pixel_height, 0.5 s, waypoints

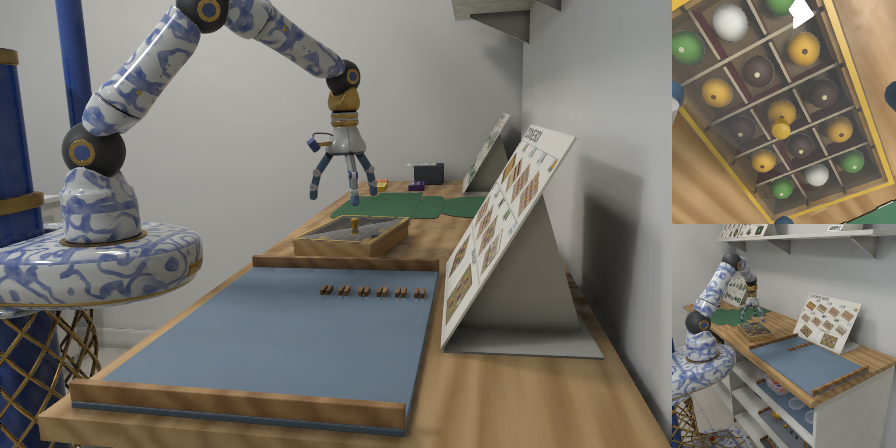R 18 188 1301, 0 100 0, -18 0 98, 142, tips 0 -79 147, 69 40 146, -68 39 146. Base. Camera 307, -1 19 98, 100 4 0

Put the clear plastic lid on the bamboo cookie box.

R334175162498500500501t500497500i502501500m497502500 B500500500
